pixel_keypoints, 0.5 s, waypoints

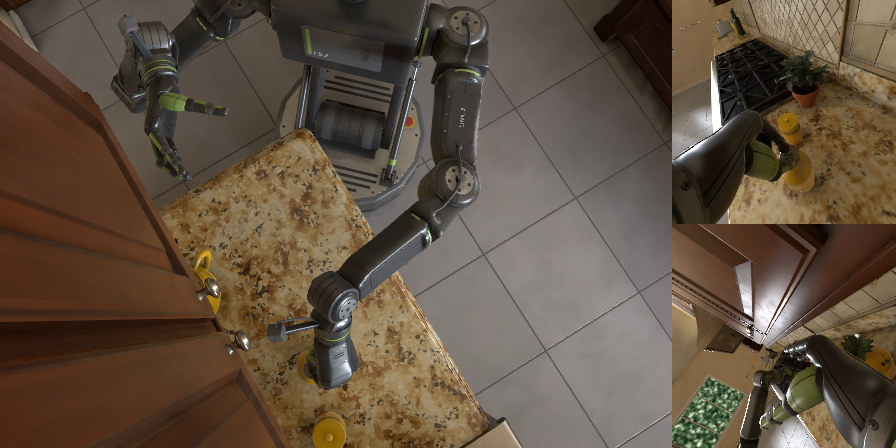R -217 -134 996, 84 50 -22, -53 84 -13, 96, tips 15 -12 123, 21 106 124, 4 106 125, -13 107 122, -28 104 102. L -41 268 1139, -32 27 91, -37 -92 14, 1, tips 15 -35 124, 16 -57 126, 7 -44 64, -10 -41 57, -21 -41 52. Camera 1372, -1 -15 -99

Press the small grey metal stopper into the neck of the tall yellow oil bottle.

R308325500385331500345419500 L498710499475710499478722499t501486495i502513495m500499498r500499499l500499499
